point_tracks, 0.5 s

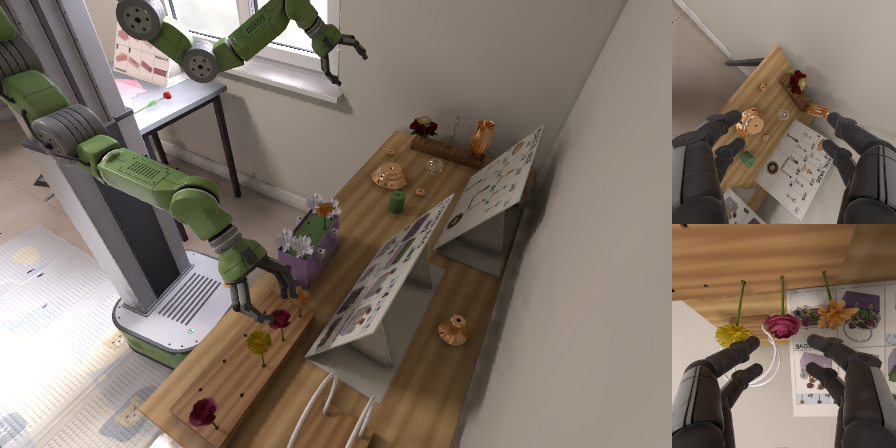R -120 162 714, 54 81 24, 58 -56 59, 52, tips 18 -34 146, 18 34 146, -18 34 146, -18 -34 146. L 41 -501 1139, 63 41 66, 73 -61 -31, 95, tips 18 56 147, 18 -55 147, -18 -55 147, -18 55 147. Base. Camera 1535, 2 -71 -70
0: (238.8, 256.8, 0.685)
1: (262.5, 316.7, 0.693)
2: (286.9, 291.7, 0.735)
3: (0.018, -0.034, 0.146)
4: (0.018, 0.034, 0.146)
5: (-0.018, 0.034, 0.146)
6: (-0.018, -0.034, 0.146)
10: (323.5, 37.8, 1.061)
11: (361.4, 52.4, 1.121)
12: (334.9, 79.4, 1.157)
13: (0.018, 0.056, 0.147)
14: (0.018, -0.055, 0.147)
15: (-0.018, -0.055, 0.147)
16: (-0.018, 0.055, 0.147)
base: (0.000, 0.000, 0.000)

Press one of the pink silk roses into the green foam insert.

0: (245.9, 269.3, 0.701)
1: (269.1, 327.7, 0.708)
2: (292.6, 302.6, 0.750)
10: (323.5, 37.8, 1.061)
11: (361.5, 52.3, 1.121)
12: (334.9, 79.5, 1.157)
14: (0.018, -0.056, 0.147)
16: (-0.018, 0.056, 0.147)
